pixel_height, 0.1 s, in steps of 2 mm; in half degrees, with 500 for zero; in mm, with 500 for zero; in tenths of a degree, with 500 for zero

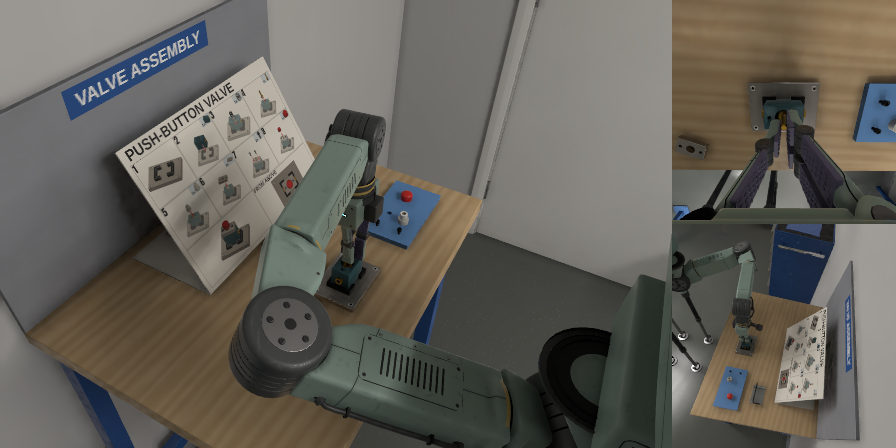R 44 683 688, 0 100 0, 48 0 88, 6. Base. Camera 1628, 2 67 74, 100 -3 0

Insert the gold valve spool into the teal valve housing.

R350252471500500500494 B500500500
